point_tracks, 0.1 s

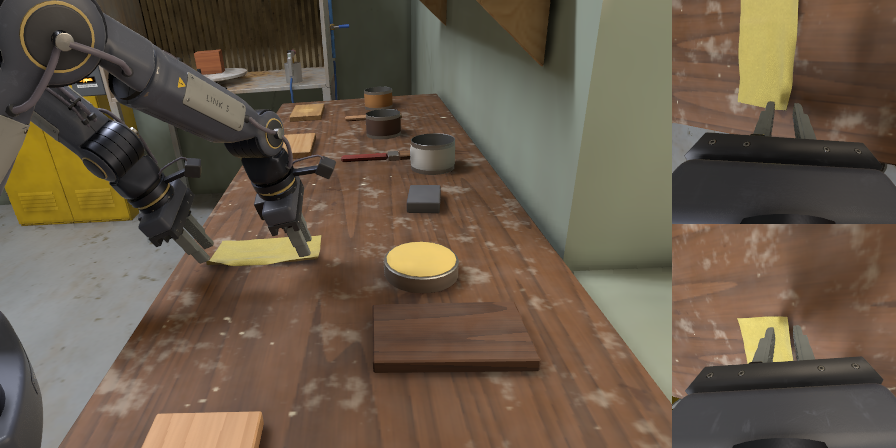R -56 32 834, 28 73 62, -1 65 -76, 26. L -234 44 845, 44 68 59, 0 65 -76, 26. Camera 430, -7 -90 -44
0: (278.0, 188.2, 0.760)
1: (303.4, 232.9, 0.852)
2: (301.8, 250.9, 0.817)
10: (157.4, 199.7, 0.775)
11: (199.4, 257.1, 0.828)
12: (205.0, 239.0, 0.863)

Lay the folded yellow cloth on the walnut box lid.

0: (270.5, 188.5, 0.759)
1: (301.5, 232.2, 0.849)
2: (299.8, 250.2, 0.814)
10: (145.0, 203.0, 0.779)
11: (195.4, 256.2, 0.826)
12: (201.0, 238.1, 0.861)
